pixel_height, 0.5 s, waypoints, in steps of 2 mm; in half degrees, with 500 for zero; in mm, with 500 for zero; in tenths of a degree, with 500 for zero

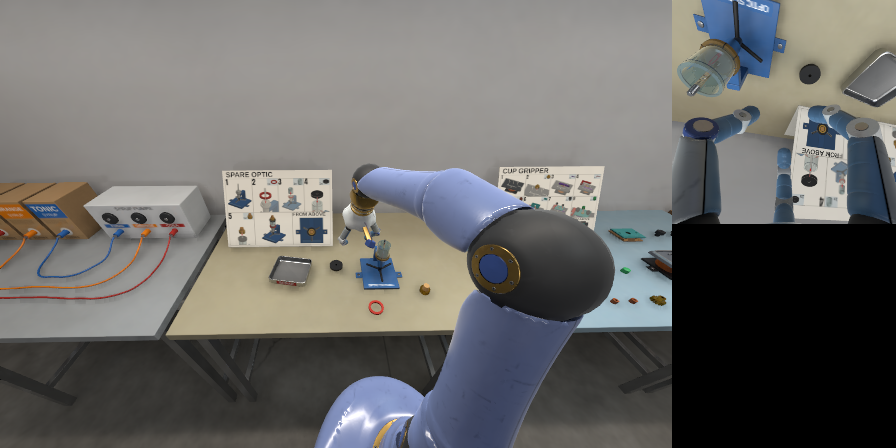R 58 461 530, -5 92 38, -96 -15 23, 63, tips 0 -40 147, 34 20 147, -34 20 146. Base. Camera 1492, 0 63 78, 100 0 0

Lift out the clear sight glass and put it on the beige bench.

R383235519461500494501t500500500i500500500m500500500
